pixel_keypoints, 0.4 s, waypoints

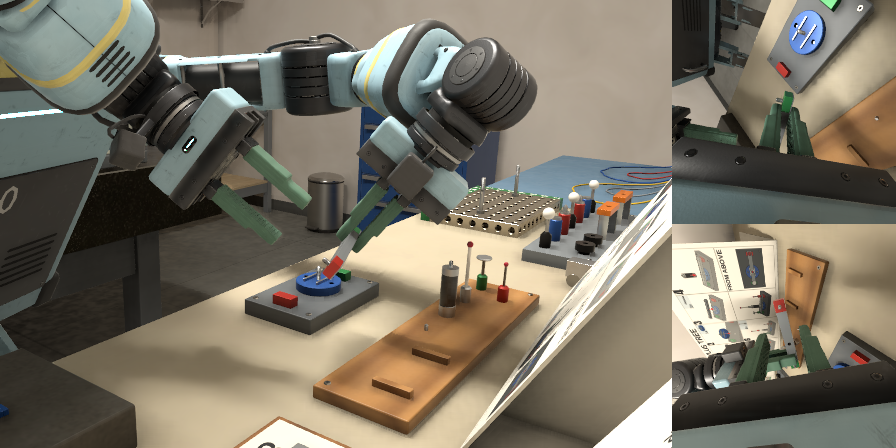R -52 -10 608, 75 66 3, -63 71 31, 37. L 20 12 681, -63 71 30, 75 66 3, 9. Camera 310, 4 -96 -26

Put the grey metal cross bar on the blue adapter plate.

R381398502491491503458548501 L591392500524524500510506500
